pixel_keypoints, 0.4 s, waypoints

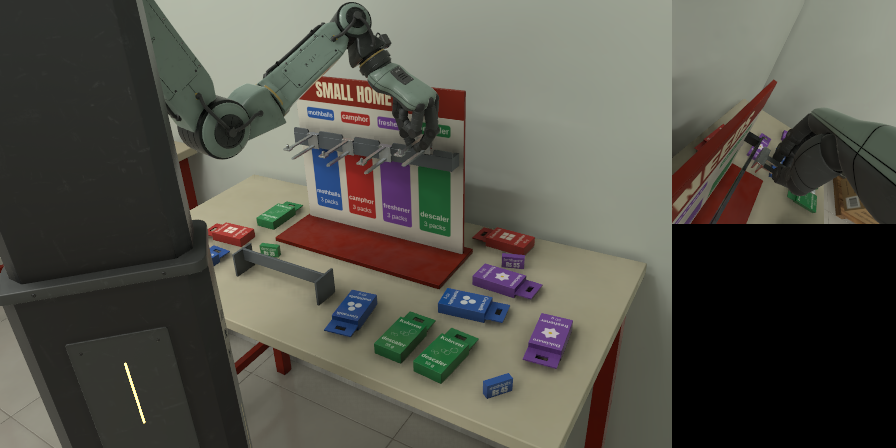R 164 -167 1245, 13 84 52, 79 23 -56, 3, tips 20 42 148, 30 64 150, 8 64 149, -14 51 67. Base. Camera 1522, -9 -88 -47

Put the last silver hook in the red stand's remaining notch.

R577288507575372505583375508t502512496i499493497m499494497r500499501 B500500500
